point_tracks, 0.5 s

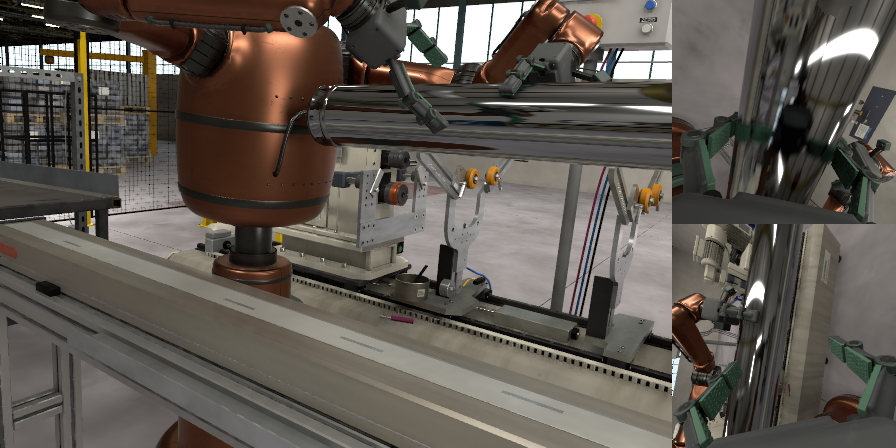R 163 -199 870, 69 49 53, -11 80 -59, 138. L 298 -164 945, -58 69 -45, -36 -70 -61, 126. Camera 1115, 6 -98 -19
0: (391.3, 41.7, 0.806)
1: (440.9, 61.0, 0.916)
2: (440.8, 129.5, 0.823)
10: (543.1, 83.2, 0.998)
11: (505.7, 87.5, 0.900)
12: (520.6, 158.3, 0.990)

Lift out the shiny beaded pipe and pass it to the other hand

0: (396.3, 54.0, 0.796)
1: (462.3, 52.2, 0.881)
2: (438.4, 142.7, 0.842)
10: (530.0, 84.7, 0.949)
11: (497.5, 90.8, 0.848)
12: (507.5, 157.3, 0.923)
